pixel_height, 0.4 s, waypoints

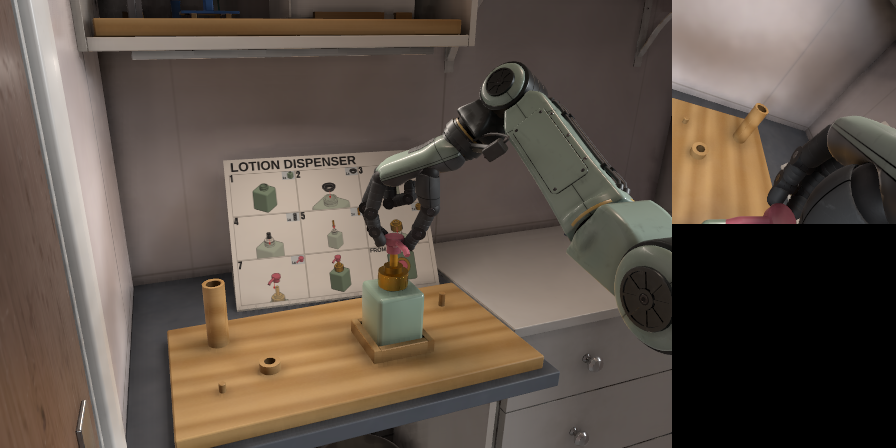R 89 287 746, -12 99 5, -95 -13 27, 24, tips 20 34 148, 30 76 150, 8 77 149, -13 52 68. Base. Camera 497, 0 34 94, 100 1 0

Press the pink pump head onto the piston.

R394232215500500500485t501512497i499495499m500495498r500500500 B500500500
